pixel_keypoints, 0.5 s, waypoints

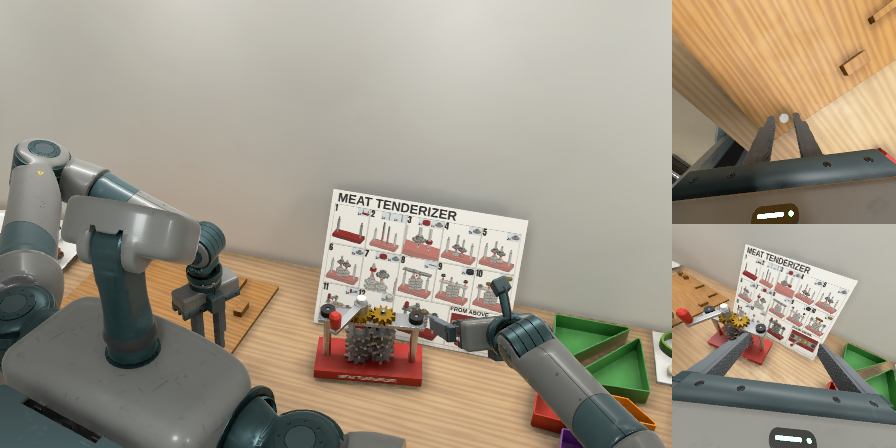R 246 174 1422, -15 -2 99, 99 -7 15, 128. L -259 252 1614, -3 82 57, 76 -35 55, 34. Base. Camera 1169, 2 -82 -57

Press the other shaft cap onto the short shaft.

R656656500594647500672634500 L371625507386682506364699506 B500500500
